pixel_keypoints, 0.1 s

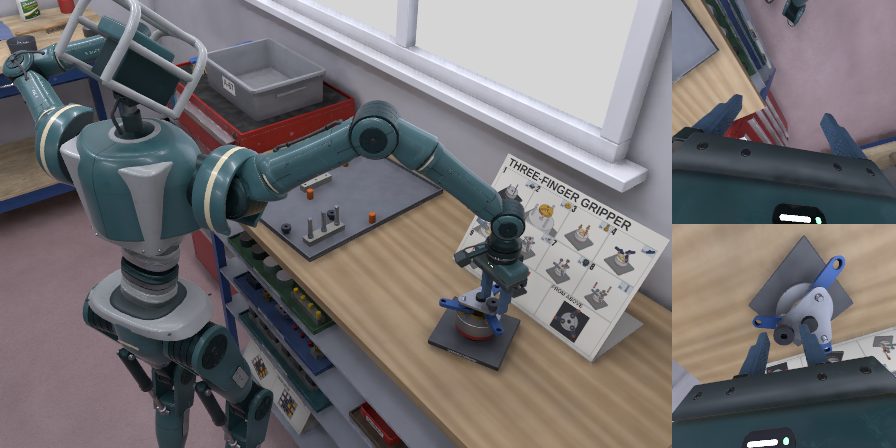R 328 158 1268, 3 80 60, -45 -52 72, 42. L -487 -291 1627, 1 80 60, -100 -1 3, 110. Base. Camera 1023, -1 -80 -60

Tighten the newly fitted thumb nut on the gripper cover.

R663546499669624503644601497 L308272500 B500500500
